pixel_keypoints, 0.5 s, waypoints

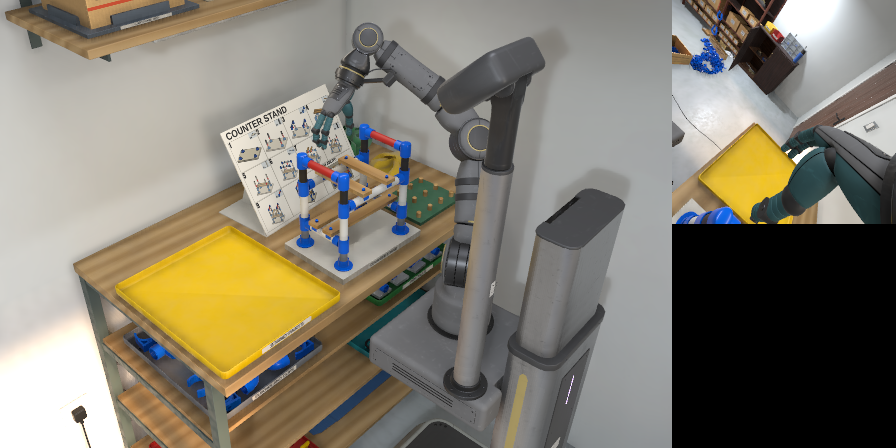R 0 -187 1509, 0 82 57, -70 40 -58, 70, tips 13 -2 104, 18 80 105, 3 80 105. Base. Camera 1097, 0 -82 -57

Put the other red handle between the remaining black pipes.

R499292498512361496485379499t500500500i500500500m500500500 B500500500
